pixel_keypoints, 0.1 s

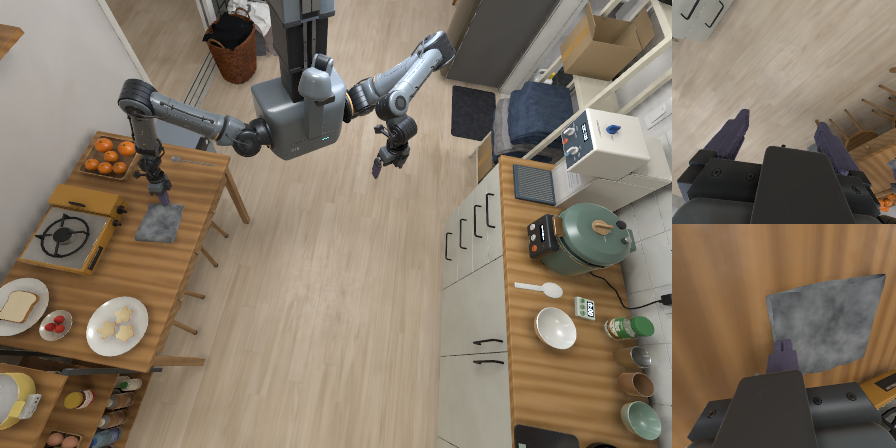R -766 -99 1428, -7 72 69, 2 69 -72, 1. L 187 -200 1154, -7 41 91, -89 39 -25, 94. Base. Camera 1342, 7 -41 -91

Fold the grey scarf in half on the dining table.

R321434497330465494329467500 B500500500
